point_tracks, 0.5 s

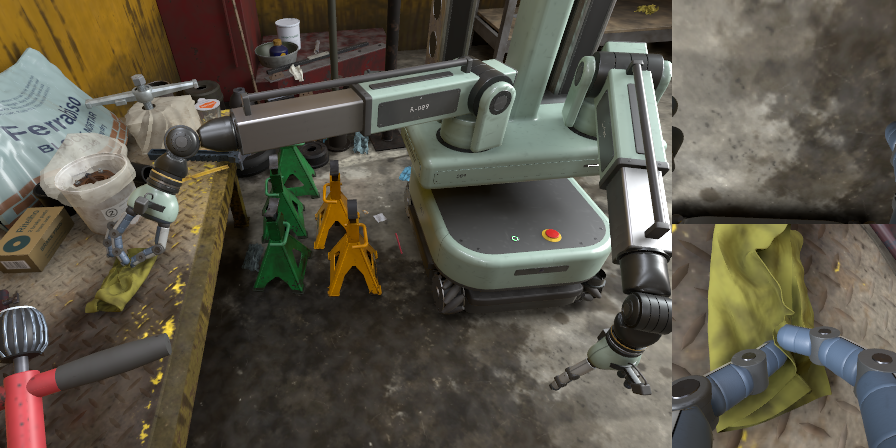R -394 66 767, -42 91 3, -89 -41 -18, 11, tips 0 -7 144, 12 4 143, -12 38 147. L 533 328 834, 4 73 68, -100 8 -3, 126, tips 0 75 145, 12 -74 147, -12 -74 147. Camera 1024, -4 -73 -68
0: (154.9, 200.7, 0.763)
1: (137.2, 260.7, 0.770)
2: (121.4, 254.4, 0.764)
3: (0.000, -0.007, 0.144)
4: (0.012, 0.004, 0.143)
5: (-0.012, 0.038, 0.147)
10: (615.6, 350.5, 0.753)
11: (556.2, 383.5, 0.832)
12: (624.8, 376.9, 0.836)
13: (0.000, 0.075, 0.145)
14: (0.012, -0.074, 0.147)
15: (-0.012, -0.074, 0.147)

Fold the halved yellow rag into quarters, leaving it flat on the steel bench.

0: (159.8, 201.9, 0.761)
1: (139.2, 260.8, 0.767)
2: (128.8, 256.4, 0.764)
3: (0.000, -0.004, 0.143)
4: (0.012, 0.001, 0.142)
5: (-0.012, 0.039, 0.147)
10: (615.6, 350.5, 0.753)
11: (556.2, 383.5, 0.832)
12: (624.8, 377.0, 0.836)
